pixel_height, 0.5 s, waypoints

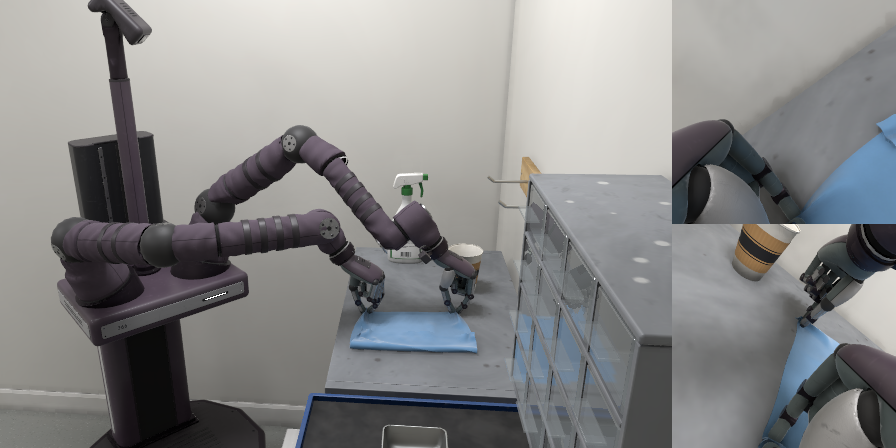R 63 710 1335, 1 100 0, 99 -1 -12, 0, tips 15 34 140, 15 49 140, 7 36 67, -9 35 58, -22 34 52. L 282 709 1326, -1 100 -1, -100 -1 6, 0, tips 15 -34 140, 15 -48 142, 7 -37 67, -9 -35 58, -23 -35 52. Camera 726, -1 34 94, 100 2 0

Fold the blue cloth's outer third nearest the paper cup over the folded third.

R366303034515509492501t501515495i502488495m500501500r500501499l499501499 L455302036512512497500t501484495i503518492m500499499r500500500l500500500
